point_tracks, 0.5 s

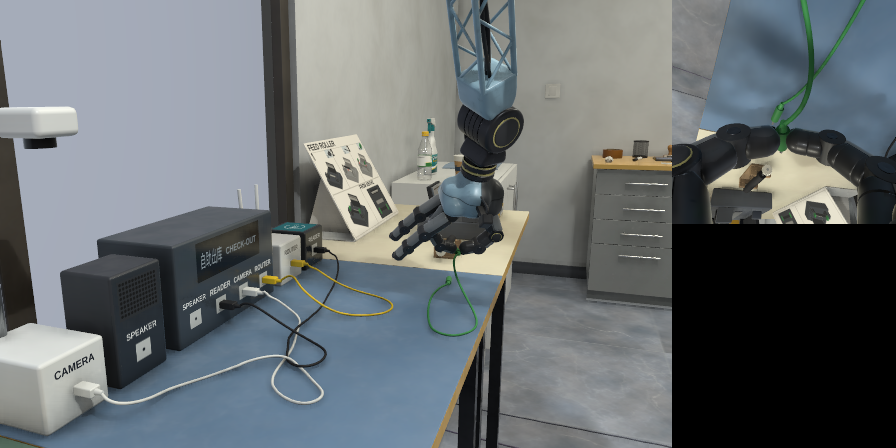R 236 52 1135, -8 81 59, -100 -5 -6, 4, tips 0 -16 158, 30 119 162, 0 12 160, -30 119 162. Camera 382, -1 -98 -21
0: (469.0, 198.7, 1.064)
1: (462.0, 249.9, 1.135)
2: (449.7, 249.3, 1.134)
3: (0.000, -0.016, 0.158)
4: (0.030, 0.119, 0.162)
5: (0.000, 0.012, 0.160)
6: (-0.030, 0.119, 0.162)

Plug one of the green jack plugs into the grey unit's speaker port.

0: (448.1, 189.0, 1.006)
1: (434.1, 244.2, 1.075)
2: (424.5, 244.5, 1.068)
3: (0.000, -0.006, 0.152)
4: (0.030, 0.119, 0.161)
5: (0.000, -0.002, 0.152)
6: (-0.030, 0.119, 0.161)
